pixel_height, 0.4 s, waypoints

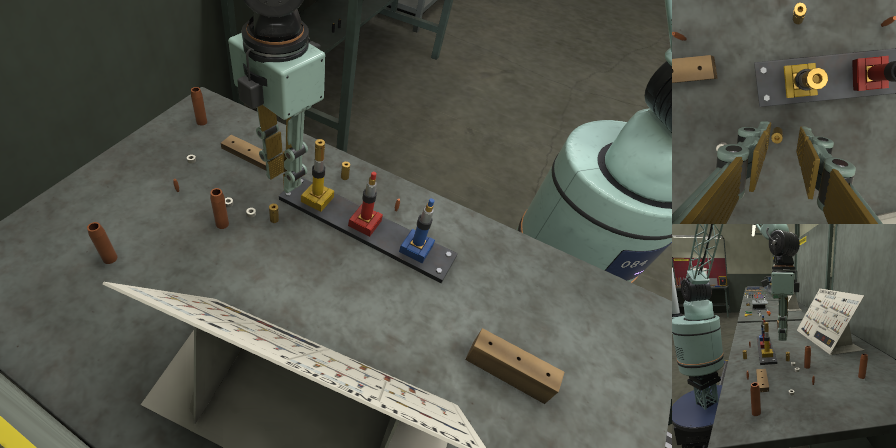R -57 577 605, 2 100 0, 70 -1 -71, 34. Base. Camera 699, 5 76 65, 100 -6 0

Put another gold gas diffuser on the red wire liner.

R272194073499474502503 B500500500
